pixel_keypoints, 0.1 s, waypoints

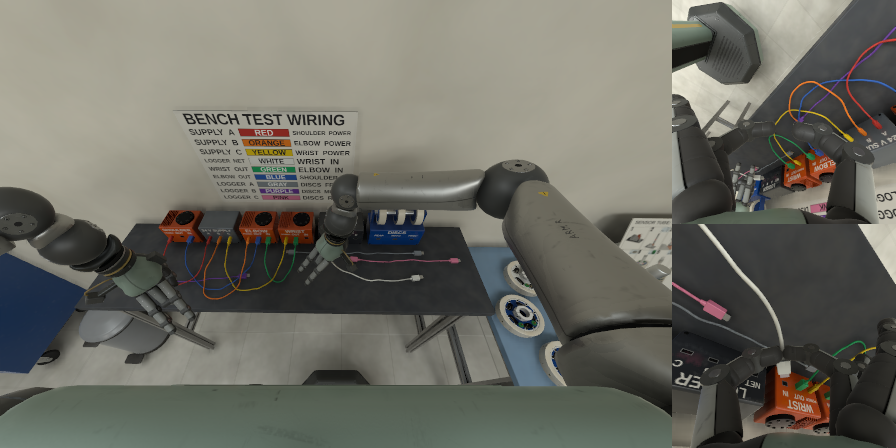R -24 114 716, -15 54 83, -76 47 -44, 0, tips 0 -11 128, 23 99 131, 0 6 130, -23 92 138. L -398 164 561, 18 58 80, -57 -60 56, 16, tips 0 18 129, 23 -102 130, 0 -16 130, -23 -103 129. Base. Head 0 51. Camera 702, 0 -63 -78

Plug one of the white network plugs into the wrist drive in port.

R483525512484548512478551517t500508495i500501500m500486491r500502498 L299568499340586503343606496t500501500i500499499m500500500r500500500 B500500500 E503495
